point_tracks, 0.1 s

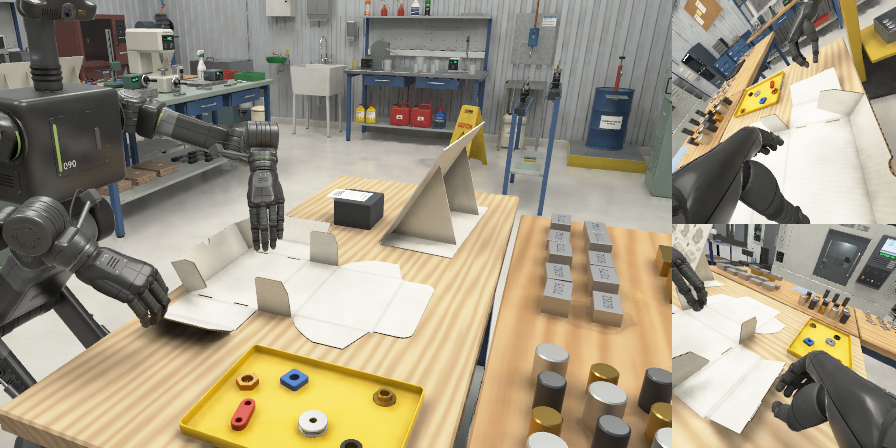R -316 141 897, 12 75 65, 97 3 -22, 12, tips 15 33 124, 21 60 125, 4 60 125, -13 61 122, -28 63 109. L -168 23 1152, -1 93 36, -14 -36 92, 96, tips 15 11 123, 21 -105 125, 4 -105 125, -13 -104 122, -28 -103 103. Base. Camera 538, 1 -93 -36
0: (122.3, 256.0, 0.818)
1: (141.2, 305.1, 0.900)
2: (158.0, 306.4, 0.893)
3: (0.015, 0.033, 0.124)
4: (0.021, 0.060, 0.125)
5: (0.004, 0.060, 0.125)
6: (-0.013, 0.061, 0.122)
7: (-0.028, 0.063, 0.109)
10: (255.9, 181.0, 1.109)
11: (258.1, 224.0, 1.206)
12: (258.7, 244.1, 1.099)
13: (0.015, 0.011, 0.123)
14: (0.021, -0.105, 0.125)
15: (0.004, -0.105, 0.125)
16: (-0.013, -0.104, 0.122)
17: (-0.028, -0.103, 0.103)
base: (0.000, 0.000, 0.000)

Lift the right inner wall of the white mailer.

0: (121.3, 259.5, 0.815)
1: (141.2, 307.5, 0.899)
2: (157.5, 309.2, 0.891)
3: (0.015, 0.033, 0.125)
7: (-0.027, 0.063, 0.109)
10: (255.9, 181.0, 1.109)
11: (258.2, 223.9, 1.206)
12: (258.7, 244.1, 1.099)
16: (-0.013, -0.105, 0.122)
